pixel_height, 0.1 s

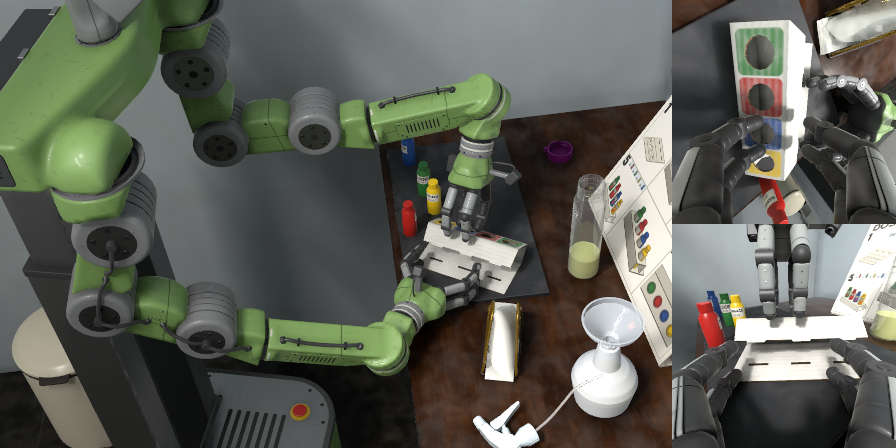R 64 1320 1211, 50 16 85, 87 0 -50, 100, tips 18 -58 146, 18 58 146, -18 58 147, -18 -58 147. L 102 1281 1273, -19 92 -35, -45 -40 -80, 43, tips 18 28 147, 18 -30 147, -18 -29 147, -18 29 147. Base. Camera 1358, -8 70 71, 99 11 0

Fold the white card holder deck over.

R444270024498500501501t500500500i500500500m500499500r500504500 L464219091501500500501t500500500i500501500m500500500r500500500 B500500500
